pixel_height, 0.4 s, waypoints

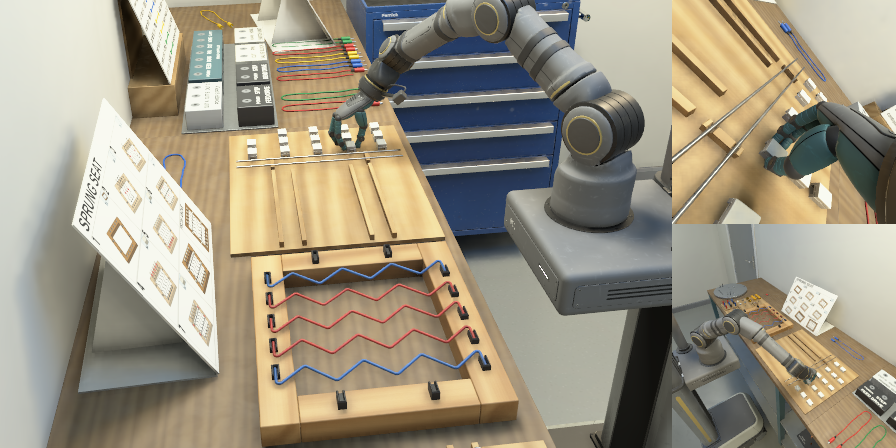R 14 719 1554, 1 100 0, -99 1 -13, 18, tips 13 22 105, 20 52 106, 6 54 105. Base. Camera 743, -1 51 86, 100 2 0

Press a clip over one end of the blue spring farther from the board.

R348134049500500500482t502523493i499492497m499491497 B500500500
